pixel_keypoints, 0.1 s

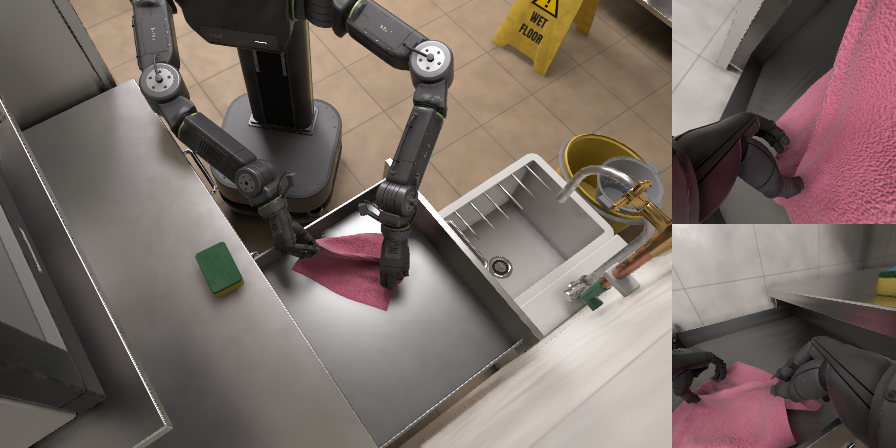R -49 55 1152, 74 41 53, -16 88 -46, 0, tips 13 32 106, 19 41 105, 7 41 107, -8 36 47, -18 35 43. L 126 113 1197, 16 48 86, 19 -87 45, 42, tips 11 -11 104, 19 -68 105, 5 -63 105, -8 -34 55, -18 -33 50. Camera 1141, 0 -43 -90

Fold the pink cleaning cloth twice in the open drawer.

R434504500t501521492i498492496m497489494r500499500l500499500 L549538488556553488552587491t501496500i500502500m500501500r500500501l500500500
